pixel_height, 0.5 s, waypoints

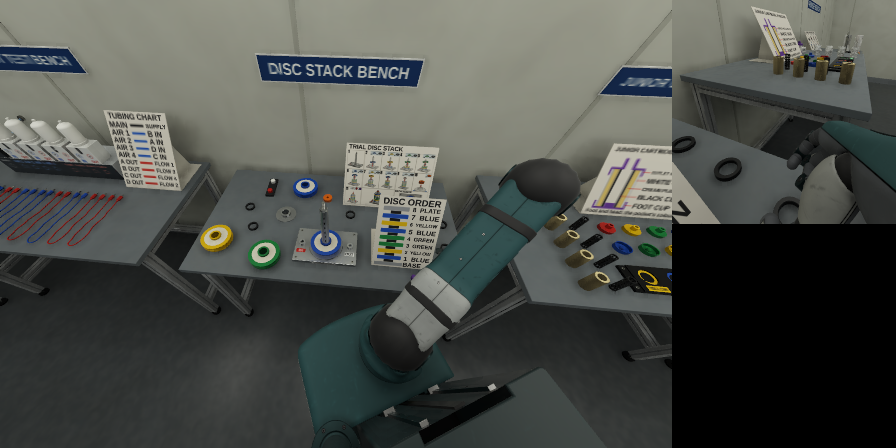R 428 765 403, -2 78 62, 100 2 0, 35, tips 15 12 111, 15 81 112, 6 44 74. Base. Camera 850, 0 79 62, 100 0 0

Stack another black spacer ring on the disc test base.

R452277045498509498501t500500500i500500500m500500500 B500500500
